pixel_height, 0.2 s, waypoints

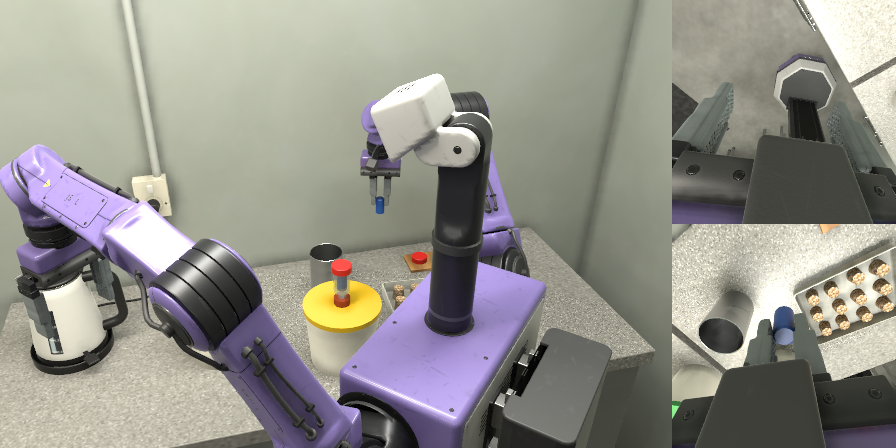R 98 724 1367, 0 100 0, 99 0 -12, 21. L -391 560 727, 0 100 0, 55 0 83, 94. Base. Camera 977, -1 50 86, 100 2 0

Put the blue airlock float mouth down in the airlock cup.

R362198266500498501494 L075308416500500500500 B500500501
